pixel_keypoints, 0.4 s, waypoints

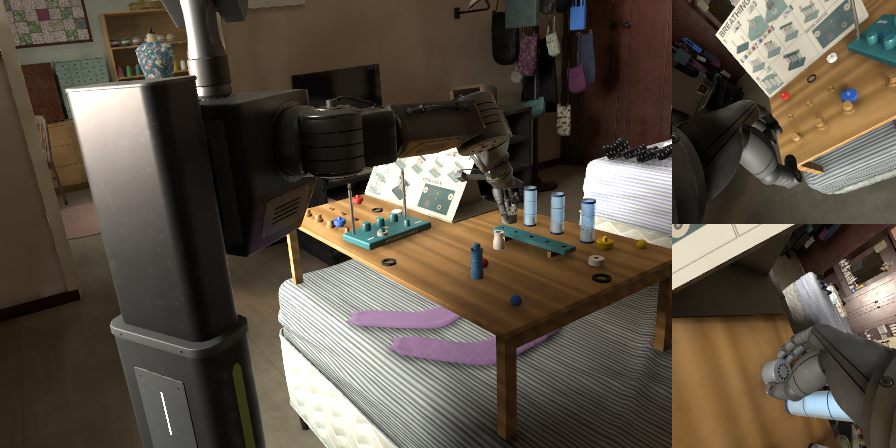R 431 -25 1396, 25 94 22, 51 -32 80, 33, tips 13 15 105, 20 61 105, 5 61 106, -8 33 56, -18 33 50. L -145 -121 1520, 10 94 31, -79 27 -56, 21, tips 14 -16 91, 14 -63 92, 5 -36 62, -8 -34 55, -18 -33 50. Base. Camera 698, -10 -94 -31

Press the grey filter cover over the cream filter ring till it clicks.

R661410497668482502672476493t500506499i500496499m500496499r500500500l500500500 L440368499439436498453430501t499500500i500500500m500500500r500500500l500500499 B500500500
